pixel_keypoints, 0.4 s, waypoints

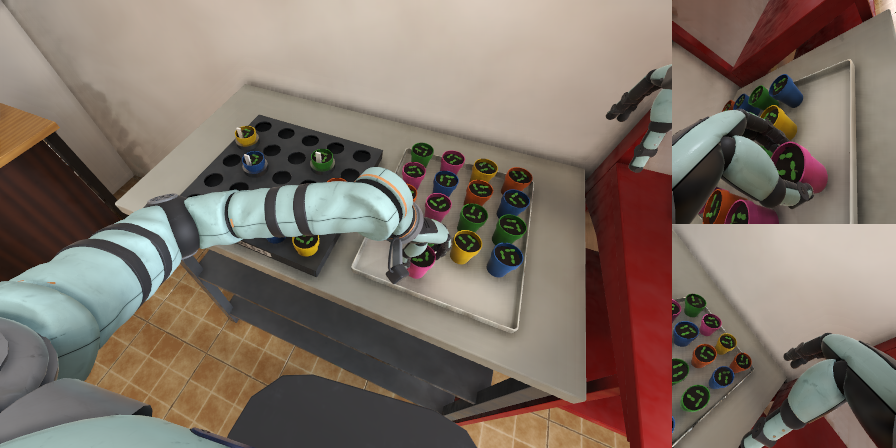R 363 -109 392, 2 58 81, 26 -79 56, 81, tips 13 -10 103, 18 89 104, 3 89 105. L 149 59 547, 3 58 81, -94 29 -18, 43, tips 13 -12 104, 18 -67 105, 3 -68 105. Base. Head 15 50. Camera 551, -2 -58 -81

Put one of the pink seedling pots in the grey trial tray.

R871214499799409500779333500 L605444396573526417600513414t501486498i500510499m500506499
